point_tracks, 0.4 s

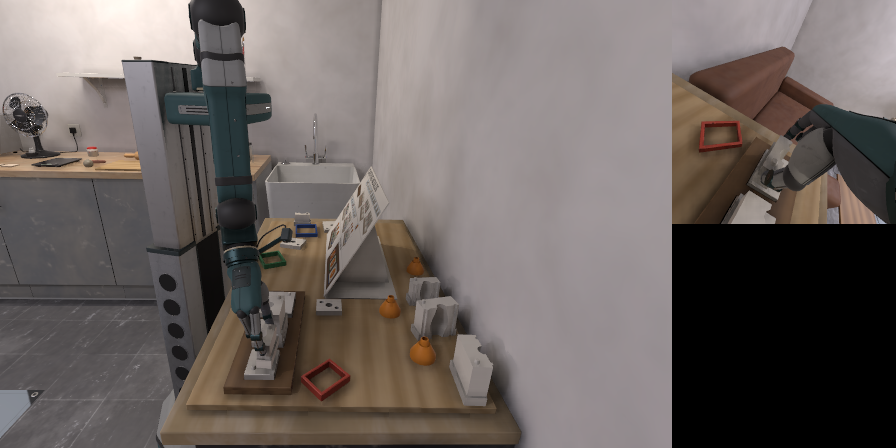R -129 205 648, 24 91 35, -1 36 -93, 35, tips 16 13 124, 14 79 125, 7 45 62. Base. Camera 528, 2 -93 -36
0: (243.1, 279.4, 0.606)
1: (267.4, 325.5, 0.674)
2: (261.6, 345.3, 0.623)
3: (0.016, 0.013, 0.124)
4: (0.014, 0.079, 0.125)
5: (0.007, 0.045, 0.062)
base: (0.000, 0.000, 0.000)

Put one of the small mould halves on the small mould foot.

0: (243.1, 280.6, 0.607)
1: (266.7, 329.1, 0.668)
2: (262.5, 343.4, 0.631)
3: (0.017, 0.035, 0.121)
4: (0.017, 0.058, 0.121)
